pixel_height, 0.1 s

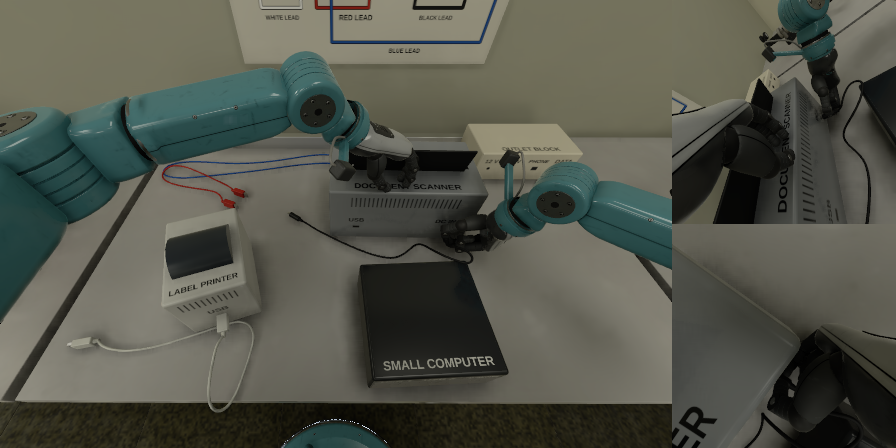R 215 461 320, -80 56 21, 57 82 1, 0, tips 17 35 106, 19 55 107, 6 45 62. L 87 342 350, 7 100 4, -91 8 -40, 22, tips 17 -51 120, 21 -88 125, 4 -88 125. Base. Head 0 52. Camera 493, 0 79 62, 100 0 0

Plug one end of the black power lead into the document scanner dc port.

R440237033500500500499t502515493i504484487m500500500 L384187149500500500501t499499499i500500500m500499500 B500500500
